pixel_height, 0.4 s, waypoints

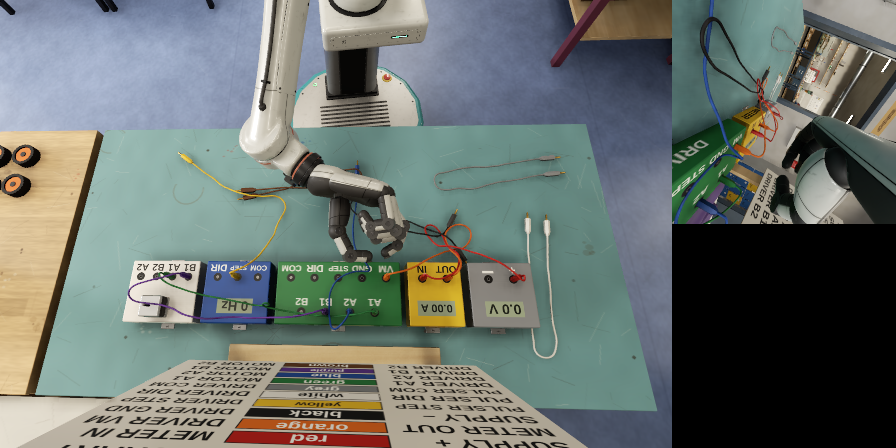R 48 612 134, 24 26 -93, 97 1 26, 3, tips 24 49 154, 25 85 157, 9 62 105, -14 57 94, -31 56 85. Base. Camera 774, -4 95 32, 100 5 0

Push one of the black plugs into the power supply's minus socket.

R411264151500495500499t500500500i500499500m500500500r500500499l500500500 B500500500
